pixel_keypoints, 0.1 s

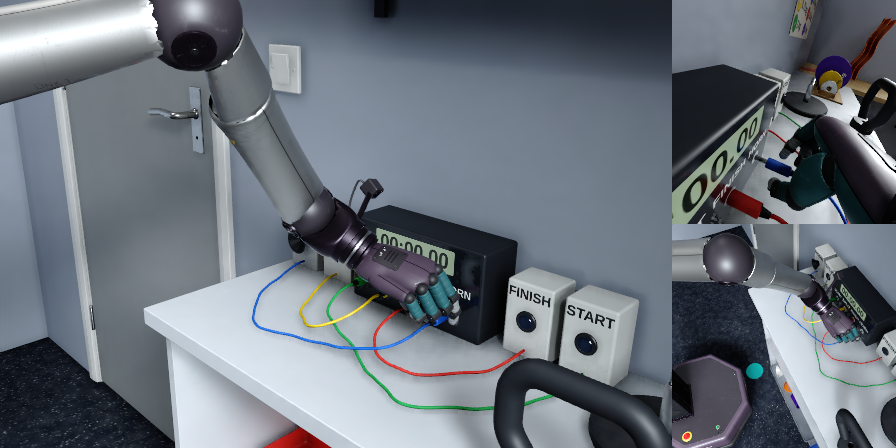R 144 129 941, 47 79 40, 69 -5 -72, 15, tips 15 26 124, 15 68 125, 7 44 74, -10 41 66, -21 39 59. Camera 469, 0 -95 -32

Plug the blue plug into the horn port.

R564537499593634497609636500t500500500i500500500m500499499r500500500l500500500
